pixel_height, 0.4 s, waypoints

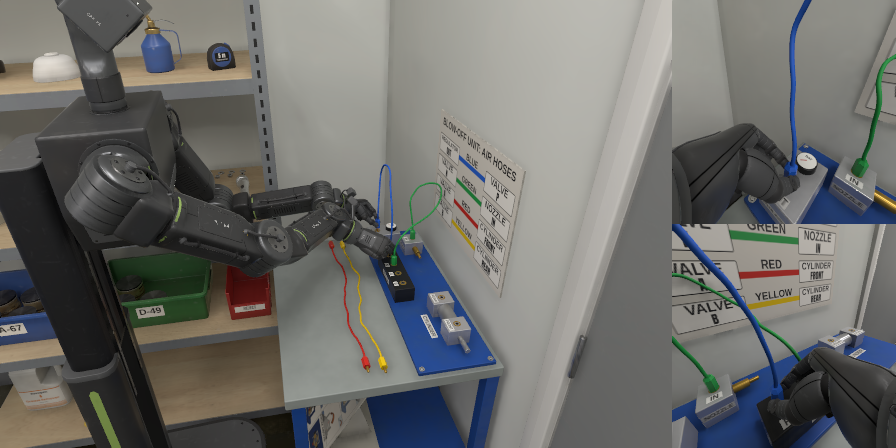R 126 689 1050, 47 71 53, 75 0 -66, 3, tips 14 28 105, 14 51 106, 5 38 53, -8 36 47, -18 35 43. L 102 688 1193, 67 70 -24, -35 0 -94, 3, tips 14 -28 104, 13 -51 105, 6 -38 52, -9 -36 47, -18 -35 43. Base. Camera 767, -1 50 87, 100 3 0

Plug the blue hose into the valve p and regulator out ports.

R388248077500500500497t499512496i501489496m500500500r500500500l500500500 L375222079500500500497t499491497i501509497m500500500r500500500l501501501 B500500500
